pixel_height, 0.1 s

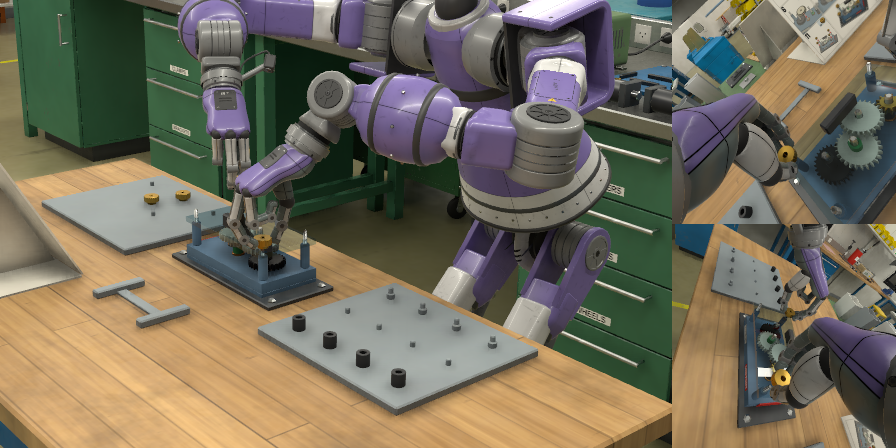R -151 537 1673, 0 100 -1, 16 -1 -99, 18, tips 15 30 124, 24 63 125, 6 63 125, -10 44 55. L -98 565 1489, 0 100 0, 94 0 33, 19, tips 15 -29 124, 24 -62 126, 6 -63 125, -10 -40 64. Base. Camera 662, 0 34 94, 100 -1 0

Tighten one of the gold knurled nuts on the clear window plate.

R235178123500500500485t500511497i499495498m501493497r500500500 L262235097500500500485t501491498i499507498m500504498r500500497
